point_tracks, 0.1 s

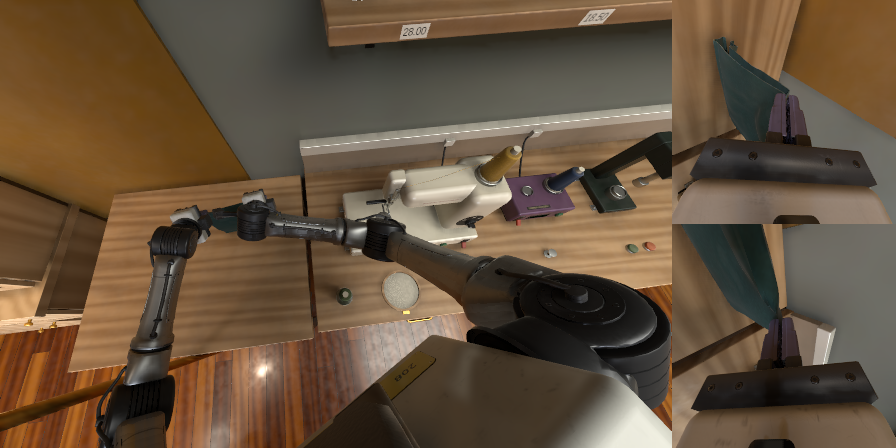R -234 -73 698, -19 -39 90, -19 -88 -43, 2. L -411 -25 680, -20 -40 90, -19 -88 -43, 2. Base. Head -34 69. Camera 849, 0 -36 -93
0: (255.1, 213.3, 0.590)
1: (261.1, 203.0, 0.703)
2: (258.7, 196.4, 0.693)
10: (183.9, 231.7, 0.573)
11: (198.2, 211.4, 0.676)
12: (201.5, 217.9, 0.685)
base: (0.000, 0.000, 0.000)
head: (-0.595, 1.200)

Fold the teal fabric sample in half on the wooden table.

0: (258.9, 225.3, 0.597)
1: (264.2, 213.3, 0.710)
2: (262.1, 207.5, 0.701)
10: (188.1, 243.6, 0.580)
11: (202.3, 222.3, 0.684)
12: (205.2, 228.1, 0.692)
